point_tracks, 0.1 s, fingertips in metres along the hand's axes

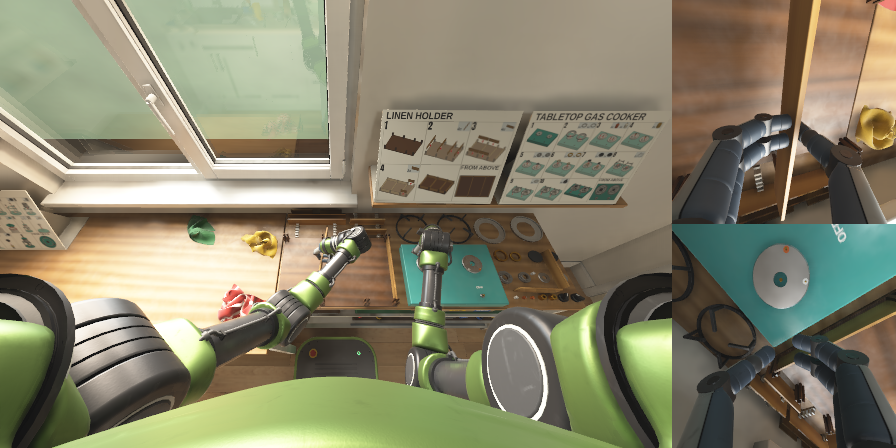R 338 93 908, 0 41 91, -52 78 -35, 19, tips 0 -19 145, 12 18 146, -12 18 147. L -51 144 946, -27 48 84, -95 -26 -16, 0, tips 0 15 148, 12 0 139, -12 0 140. Base. Head 0 58. Camera 1774, 0 -53 -85
0: (429.6, 235.4, 0.799)
1: (420.2, 242.0, 0.915)
2: (416.4, 249.9, 0.902)
3 thumb: (0.000, -0.019, 0.145)
4 index: (0.012, 0.018, 0.146)
5 middle: (-0.012, 0.018, 0.147)
10: (330.2, 246.0, 0.845)
11: (320.7, 256.6, 0.944)
12: (325.3, 257.7, 0.947)
13 thumb: (0.000, 0.015, 0.148)
14 index: (0.012, 0.000, 0.139)
15 middle: (-0.012, 0.000, 0.140)
base: (0.000, 0.000, 0.000)
head: (-0.001, 1.013)

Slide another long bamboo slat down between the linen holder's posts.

0: (429.6, 235.4, 0.799)
1: (420.2, 242.0, 0.915)
2: (416.5, 249.9, 0.901)
5 middle: (-0.012, 0.018, 0.146)
10: (331.0, 248.4, 0.846)
11: (321.3, 259.9, 0.942)
12: (326.0, 260.5, 0.947)
13 thumb: (0.000, -0.012, 0.134)
14 index: (0.012, 0.016, 0.129)
15 middle: (-0.012, 0.016, 0.129)
